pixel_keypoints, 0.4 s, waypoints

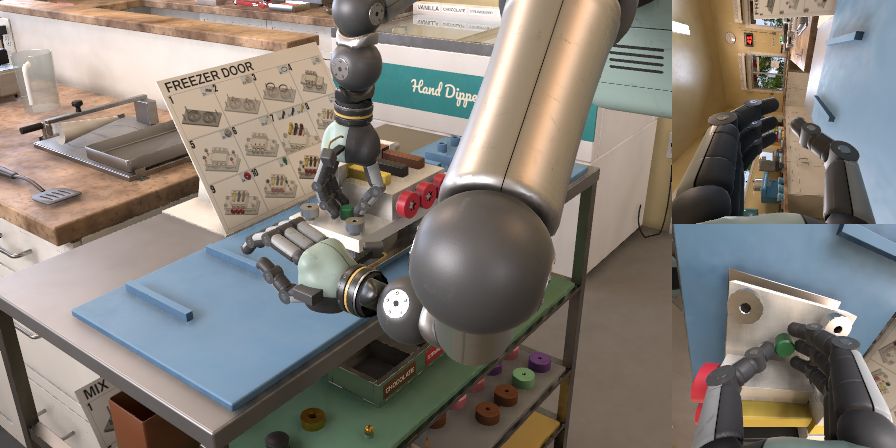R 19 -30 1196, -5 88 48, -93 -21 30, 22, tips 0 -20 145, 23 13 145, 0 20 148, -23 14 145. L -92 40 966, -76 -24 61, 4 91 42, 14, tips 0 17 145, 23 -15 147, 0 -15 147, -23 -15 147. Base. Camera 566, -4 -91 -42

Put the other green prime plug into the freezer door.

R515368500526476499496466501t500496500i500508501m500504500r500508501 L498583500431561500429526500t500500500i500500500m500500500r500500500 B500500500
